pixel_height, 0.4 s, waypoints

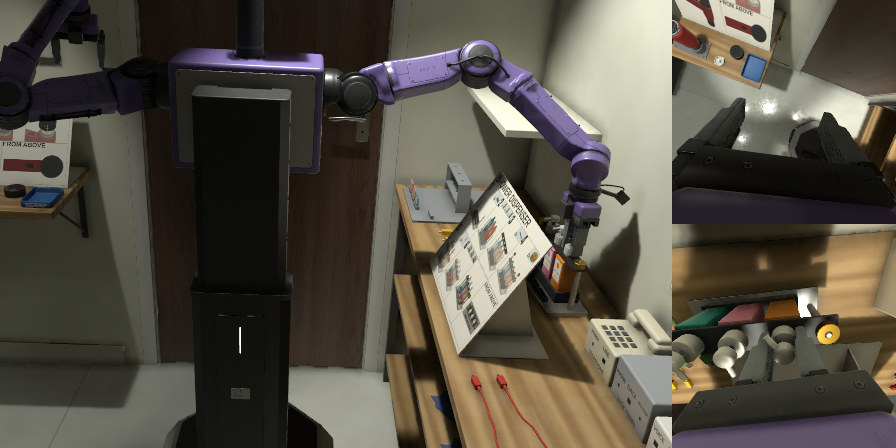R 588 681 1440, 0 100 0, 14 0 -99, 31. L -631 375 1766, -15 90 41, 97 7 21, 94. Base. Camera 828, 2 41 91, 100 -5 0

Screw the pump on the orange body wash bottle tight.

R571246148500500500515 L079058453 B500500500
